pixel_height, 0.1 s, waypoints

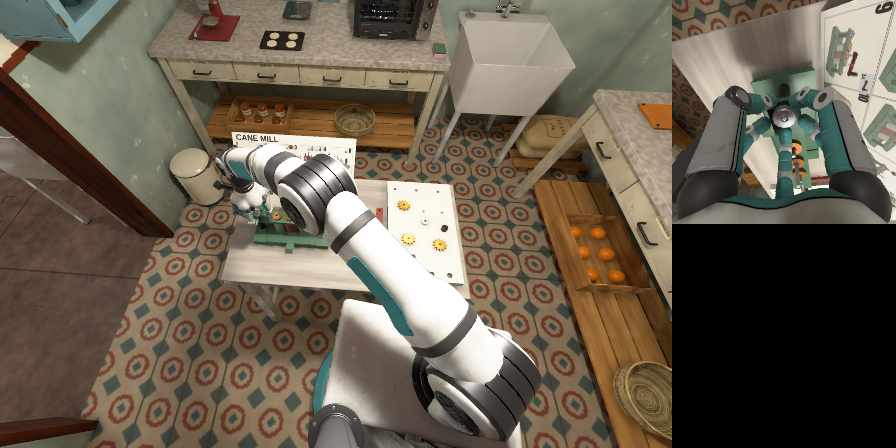R -268 821 512, 0 100 0, 94 0 34, 37, tips 0 -27 147, 24 -10 146, 17 20 147, -13 22 147, -25 -7 146. Base. Camera 926, 0 87 50, 100 0 0

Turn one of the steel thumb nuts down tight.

R255212104500501500501t500500500i501500500m498502500r499499500l501499501 B500501500
